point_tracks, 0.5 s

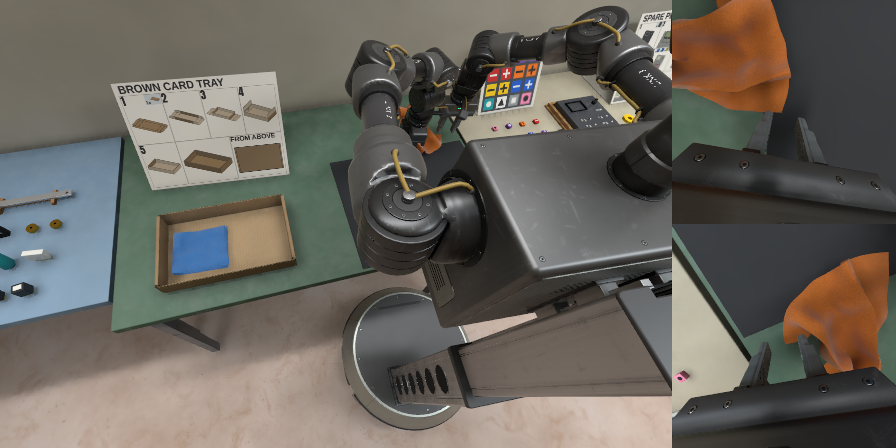R 378 -327 1084, -6 49 87, -100 4 -9, 38. L 236 -247 1034, -4 47 88, 2 88 -47, 32. Base. Camera 1606, 4 -48 -88
0: (459.2, 98.7, 0.980)
1: (453.3, 127.6, 1.087)
2: (437.0, 127.8, 1.081)
10: (416.8, 119.7, 0.928)
11: (408.0, 153.7, 1.022)
12: (405.9, 141.5, 1.046)
base: (0.000, 0.000, 0.000)

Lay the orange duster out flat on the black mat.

0: (456.6, 101.3, 0.987)
1: (450.4, 129.7, 1.094)
2: (435.3, 129.9, 1.089)
10: (418.4, 120.2, 0.943)
11: (409.3, 153.4, 1.037)
12: (407.3, 141.3, 1.061)
